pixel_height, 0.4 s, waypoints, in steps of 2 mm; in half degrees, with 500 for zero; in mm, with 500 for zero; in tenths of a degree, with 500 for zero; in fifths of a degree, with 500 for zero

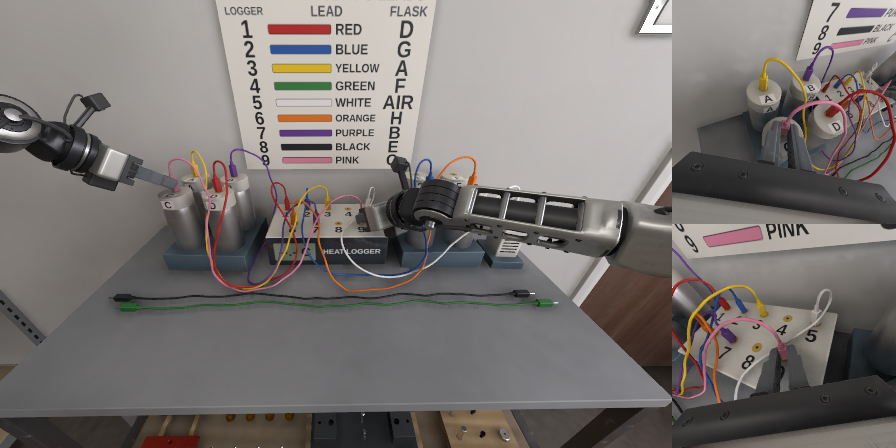R 64 290 502, -44 54 72, 86 1 52, 11. L -339 193 478, 43 63 64, 83 1 -56, 11. Base. Head -3 31. Camera 1192, 0 52 85, 100 0 0

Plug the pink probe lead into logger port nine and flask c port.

R364217450498500499515 L166181499499500500514 B500500500 E501500
